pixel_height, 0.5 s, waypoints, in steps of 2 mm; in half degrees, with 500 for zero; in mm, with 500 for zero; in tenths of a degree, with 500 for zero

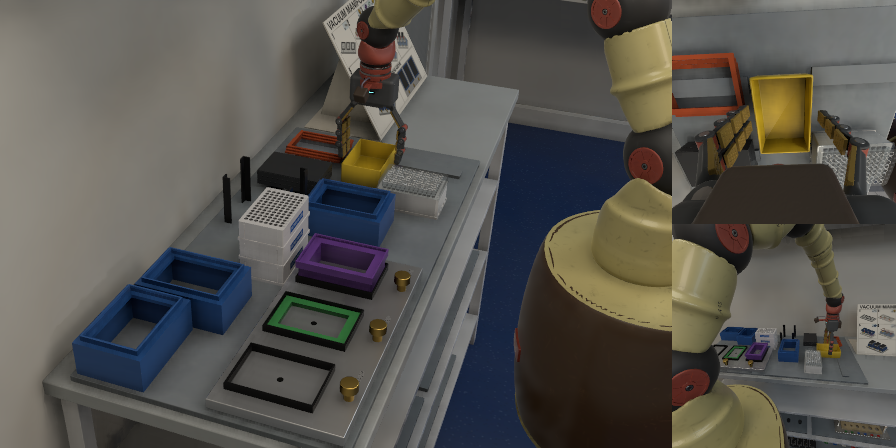R 99 834 1606, 0 100 0, 94 0 -33, 106. Base. Camera 1752, 2 53 85, 100 -3 0

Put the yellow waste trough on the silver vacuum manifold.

R370154457501500500472 B500500500
